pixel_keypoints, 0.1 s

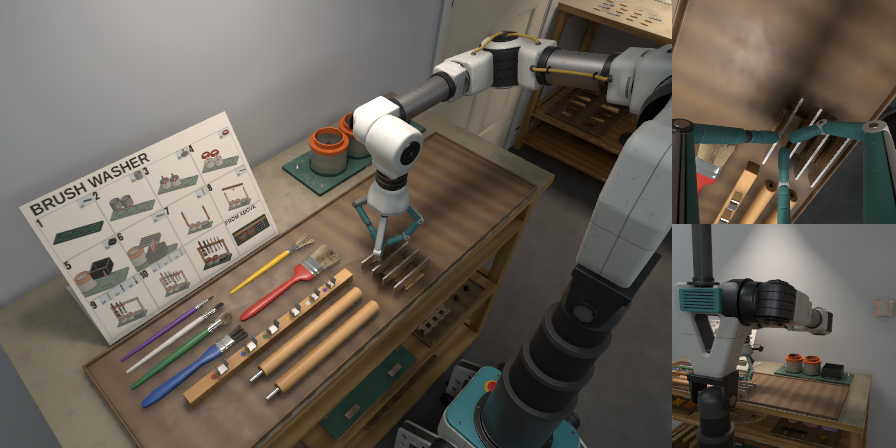R 100 61 1088, -2 70 72, 70 52 -49, 17, tips 0 -15 167, 13 7 168, -13 7 168. Base. Camera 851, 2 -70 -72

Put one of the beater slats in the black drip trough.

R549484503537533504551550501t500500500i500500500m500500500 B500500500
